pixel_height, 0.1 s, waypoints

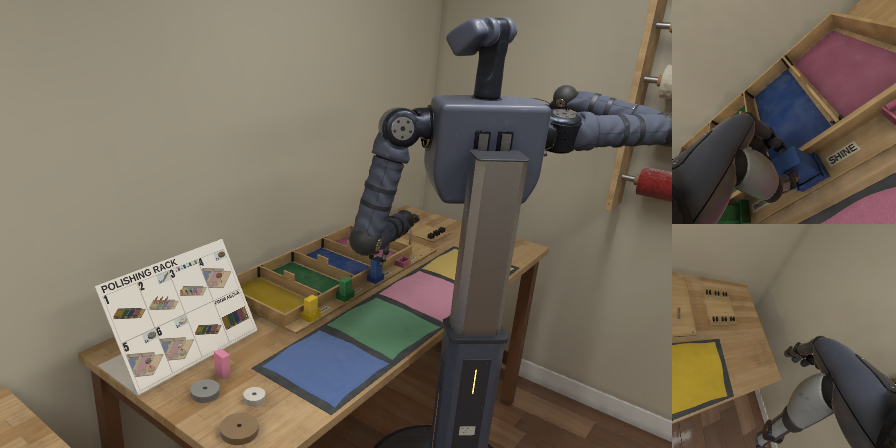R 713 512 2003, 0 100 0, -6 0 100, 96, tips 15 -12 123, 21 106 124, 4 106 125, -13 107 122, -28 104 102. L 178 926 1935, -2 100 2, 76 3 -65, 10, tips 16 -28 124, 16 -63 126, 7 -45 62, -11 -43 56, -22 -42 51. Base. Camera 1009, 1 38 93, 100 -4 0

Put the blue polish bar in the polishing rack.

R537147497t500500500 L375262073500500500490t502485496i502514496m500500500r500500500l501500501 B500500501
